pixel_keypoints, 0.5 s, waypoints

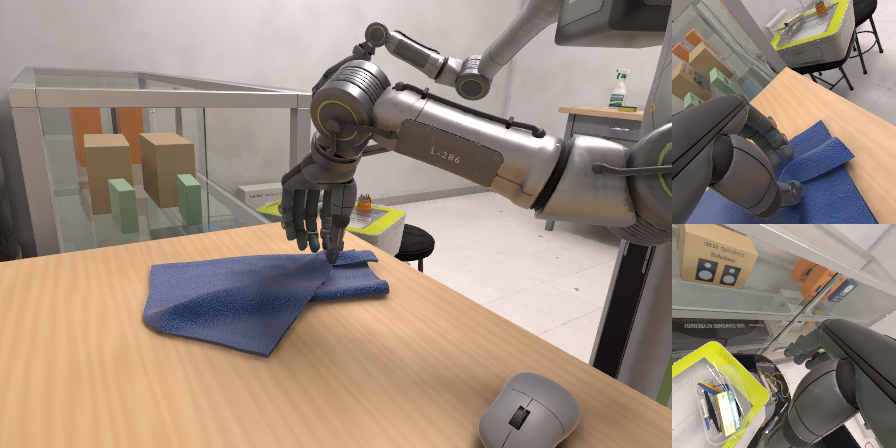R 1 -380 1441, -5 95 32, -98 -11 19, 114, tips 18 -13 147, 25 124 148, 5 125 149, -15 125 145, -33 123 122. L -13 34 676, -5 95 32, 32 32 -89, 29, tips 18 -32 148, 25 -79 149, 5 -79 149, -15 -79 145, -33 -82 130. Camera 577, 5 -95 -32

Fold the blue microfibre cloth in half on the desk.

R501264500520325500479321500 L495373480497502484487488479t500500500i500500500r500500500l500500500
